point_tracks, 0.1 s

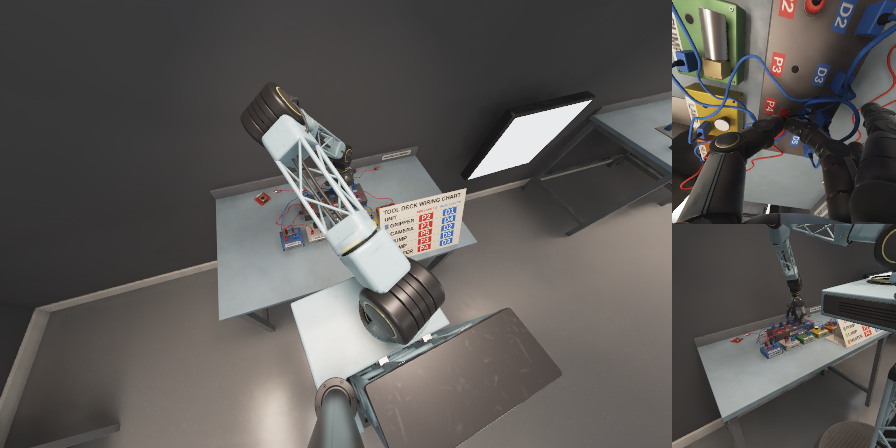R 54 -168 1198, 13 50 86, -45 -74 50, 0, tips 0 -12 176, 30 106 170, 0 12 178, -30 106 170. Camera 1887, 0 -53 -85
0: (342.7, 176.5, 1.095)
1: (346.0, 192.9, 1.193)
2: (344.2, 190.4, 1.203)
3: (0.000, -0.012, 0.176)
4: (0.030, 0.106, 0.170)
5: (0.000, 0.012, 0.178)
6: (-0.030, 0.106, 0.170)

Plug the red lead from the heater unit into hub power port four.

0: (342.6, 177.7, 1.100)
1: (345.9, 194.1, 1.198)
2: (344.2, 191.6, 1.208)
3: (0.000, 0.001, 0.170)
4: (0.030, 0.098, 0.175)
5: (0.000, -0.009, 0.169)
6: (-0.030, 0.098, 0.175)
